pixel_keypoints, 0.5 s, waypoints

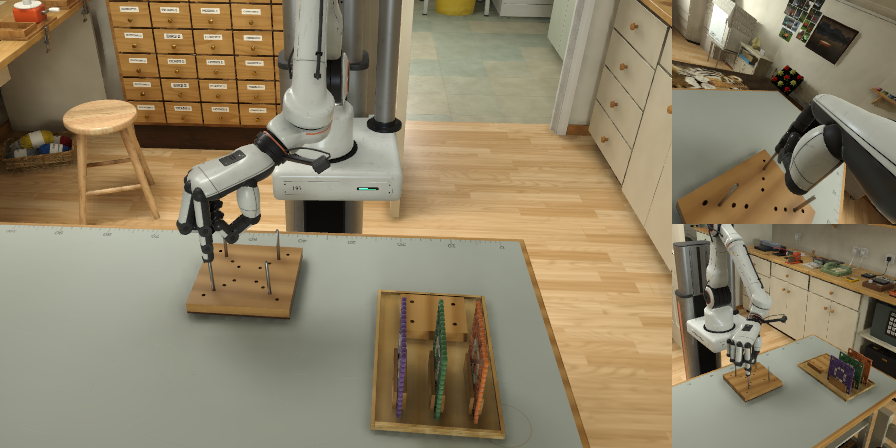R -216 48 1117, -25 91 33, -85 -5 -52, 0, tips 30 63 114, 24 68 177, 9 62 106, -14 57 94, -31 55 85. Base. Camera 772, 1 -83 -56

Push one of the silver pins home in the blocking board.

R387446503380544504368543504t500500500i499501500m500500500r500500500l500500500 B500500500
